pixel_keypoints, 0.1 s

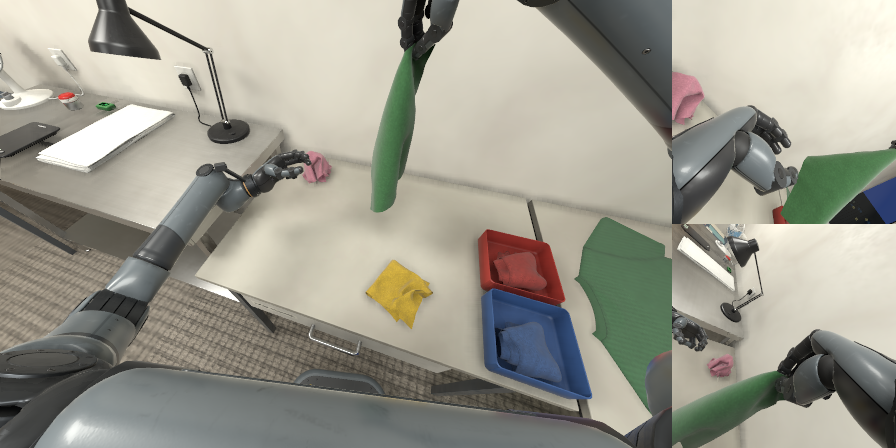R 129 -277 359, 4 26 97, -58 -78 23, 0, tips 19 45 121, 24 55 124, 6 46 123, -14 43 56. L -91 -156 600, 93 4 -38, -29 73 -62, 29, tips 17 -26 123, 26 -71 124, 6 -72 124, -13 -40 66. Base. Head 6 52. Camera 1419, 0 -62 -79

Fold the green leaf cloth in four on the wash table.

R609107490583240498575229496t504528484i499485493m500487491r500500500 L430420511461424501469406510t499503501i500500501m500502500r500500501 B500500500 E499500
